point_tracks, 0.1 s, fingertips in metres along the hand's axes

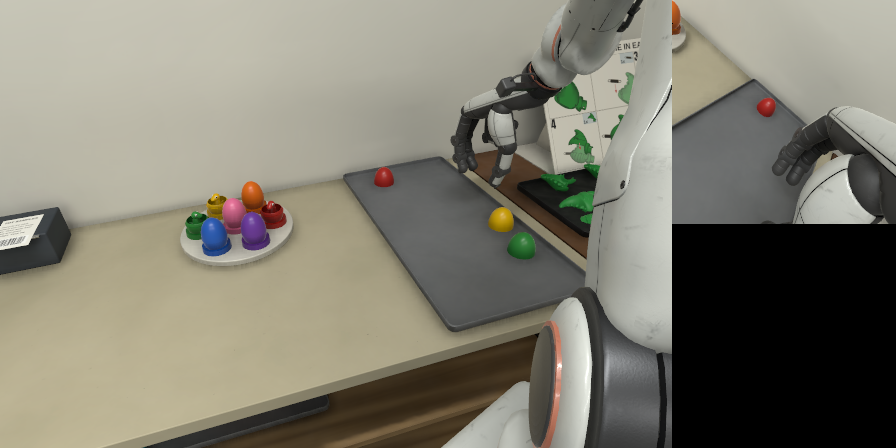R 283 -106 850, 5 84 55, -42 -48 77, 55, tips 21 28 177, 34 105 178, 9 105 178, -14 57 93, -30 56 84. Base. Camera 521, -6 -84 -55
0: (488.8, 108.3, 0.785)
1: (493.8, 176.3, 0.821)
2: (467.5, 161.5, 0.879)
3 thumb: (0.021, 0.028, 0.177)
4 index: (0.034, 0.105, 0.178)
5 middle: (0.009, 0.105, 0.178)
6 ring: (-0.014, 0.057, 0.093)
7 little: (-0.030, 0.056, 0.084)
base: (0.000, 0.000, 0.000)

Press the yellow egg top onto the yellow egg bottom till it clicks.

0: (511.4, 121.5, 0.789)
1: (514.7, 188.8, 0.825)
2: (488.5, 172.9, 0.884)
3 thumb: (0.022, 0.028, 0.177)
4 index: (0.034, 0.104, 0.178)
6 ring: (-0.014, 0.056, 0.093)
